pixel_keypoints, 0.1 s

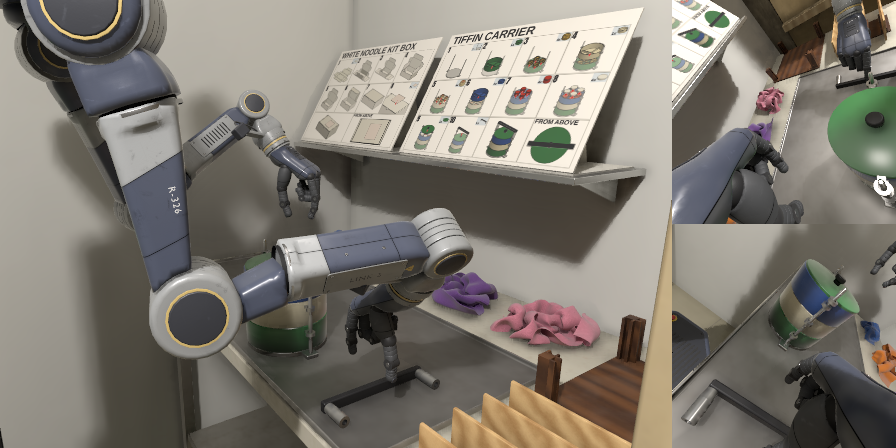R 53 205 756, 0 97 23, -55 -20 81, 54, tips 15 -1 125, 15 95 126, 6 43 74, -10 40 66, -22 39 60. L -76 -26 1047, -1 97 23, -95 -8 31, 21, tips 16 -22 124, 16 -72 126, 6 -43 74, -10 -40 66, -21 -39 59. Base. Camera 1240, 0 -97 -23

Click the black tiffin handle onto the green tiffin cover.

R535588500550716497518683502t500500500i500500500m500500500r500500499l500500500 L464392518454475518475477517t500500500i500500500m499500500r500500500l500500500 B500500500
